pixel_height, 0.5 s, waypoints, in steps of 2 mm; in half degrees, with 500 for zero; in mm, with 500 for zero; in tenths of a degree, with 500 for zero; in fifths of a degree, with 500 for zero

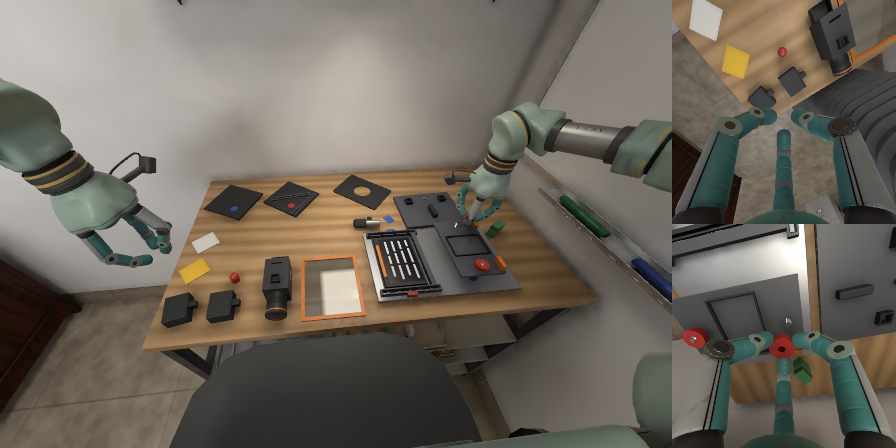R 352 449 461, 0 100 0, 57 0 82, 24, tips 0 -22 146, 16 10 147, -16 9 146. L -320 339 266, 18 98 2, 98 -18 10, 20, tips 0 18 147, 16 -9 147, -15 -9 147. Base. Head -6 46. Camera 1336, 0 72 69, 100 0 0

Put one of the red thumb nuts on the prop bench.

R488220446500545500485t499507498i490495495m509496496 L152248499500500500499t500500500i500500500m500501500 B500500500 E500499
